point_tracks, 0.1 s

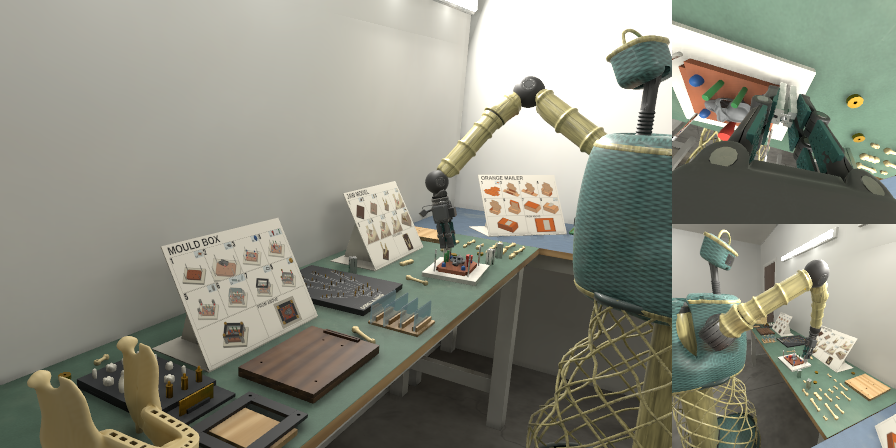R 420 69 2185, 20 97 11, 44 -18 88, 23. Base. Camera 1487, 4 -97 -22
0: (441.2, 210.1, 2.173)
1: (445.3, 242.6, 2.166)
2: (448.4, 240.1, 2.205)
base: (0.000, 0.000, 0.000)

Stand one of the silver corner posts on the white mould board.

0: (441.0, 212.8, 2.175)
1: (445.9, 244.5, 2.179)
2: (447.3, 243.4, 2.197)
